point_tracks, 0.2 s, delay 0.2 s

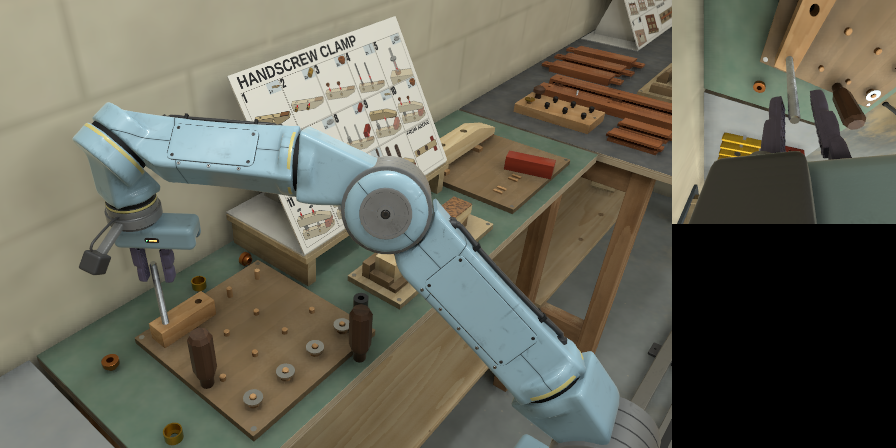R -258 65 831, 0 82 57, 100 3 -5, 24. Base. Camera 665, 0 -82 -57
0: (129.7, 196.2, 0.763)
1: (131.0, 270.0, 0.832)
2: (162.7, 271.1, 0.830)
base: (0.000, 0.000, 0.000)

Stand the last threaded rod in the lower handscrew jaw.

0: (132.7, 199.3, 0.764)
1: (133.5, 272.7, 0.834)
2: (165.2, 273.8, 0.831)
